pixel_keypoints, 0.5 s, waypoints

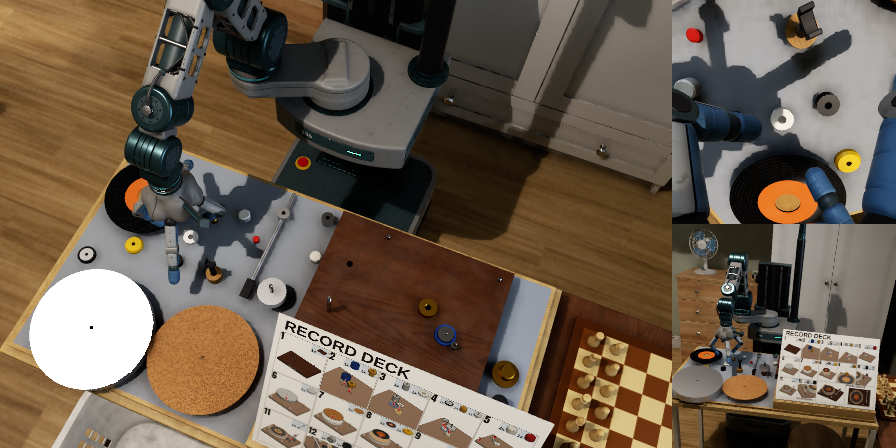R -301 -3 1354, -2 45 90, -100 -2 -1, 62, tips 0 -38 142, 124 0 138, 0 43 151, -124 0 138. Base. Camera 2053, 1 -45 -89

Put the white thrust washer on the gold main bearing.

R342470534368513531338512531t500509486i500500500m500488475r500500500 B500500500
